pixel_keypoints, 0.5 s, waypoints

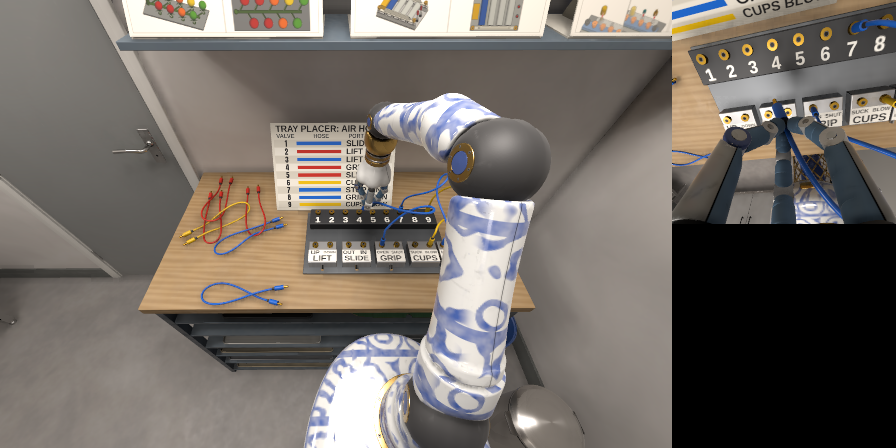R 92 -61 767, -4 63 78, 77 52 -37, 4, tips 0 -8 147, 9 7 149, -10 5 148. Base. Head 0 50. Camera 734, 0 -64 -77

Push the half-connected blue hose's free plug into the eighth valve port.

R549401532540447529543453531t500495497i497497498m503499499 B500500500
